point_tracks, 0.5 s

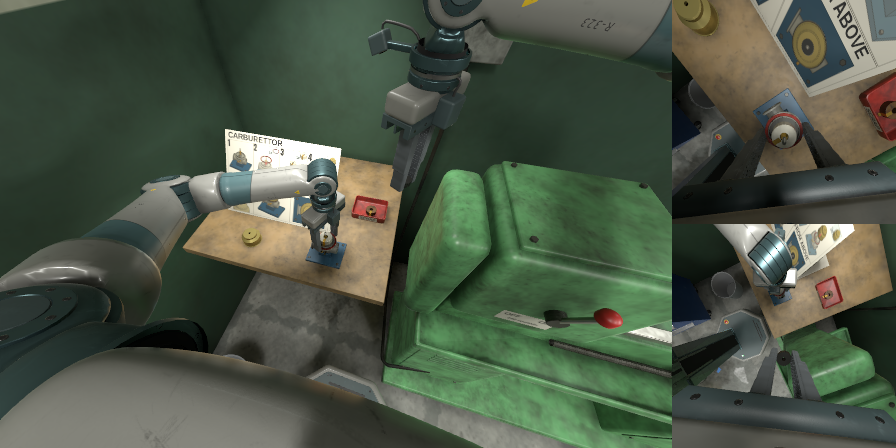R 125 -84 440, 0 61 79, 73 -54 41, 25. L -32 49 764, 0 61 79, 65 -60 46, 67. Base. Head 18 52. Camera 1559, 0 -61 -79
0: (421.1, 114.7, 0.345)
1: (395.1, 183.4, 0.431)
2: (409.9, 172.3, 0.450)
10: (323.5, 214.5, 0.669)
11: (333.9, 230.0, 0.784)
12: (315.5, 247.2, 0.744)
base: (0.000, 0.000, 0.000)
head: (0.315, 0.908)

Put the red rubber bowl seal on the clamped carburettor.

0: (421.1, 114.7, 0.345)
1: (396.6, 182.3, 0.433)
2: (408.5, 173.3, 0.448)
10: (323.8, 214.6, 0.669)
11: (335.4, 228.8, 0.788)
12: (314.3, 248.6, 0.741)
